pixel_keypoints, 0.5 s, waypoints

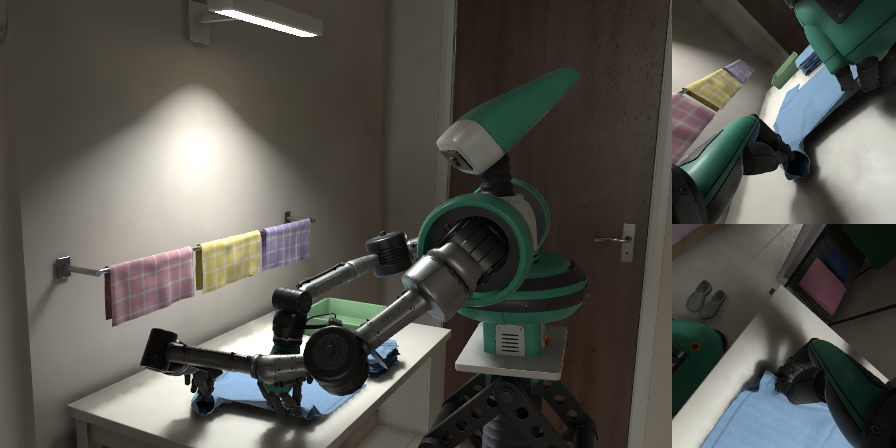R -83 373 1216, 19 83 53, -43 55 -71, 0, tips 14 41 124, 22 52 126, 2 48 126, -12 47 121, -28 48 109. L -272 351 1244, -5 87 49, -36 45 -82, 0, tips 13 -51 123, 22 -46 124, 0 -53 128, -13 -47 122, -28 -49 109. Base. Camera 1414, 1 -99 -15

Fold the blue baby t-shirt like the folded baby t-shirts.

R452692516464757506458767505t507539478i496475488m503488493r500500500l500500500 L375644533375721518380715518t508466479i496520490m505517491r500499500l500500500 B500500500
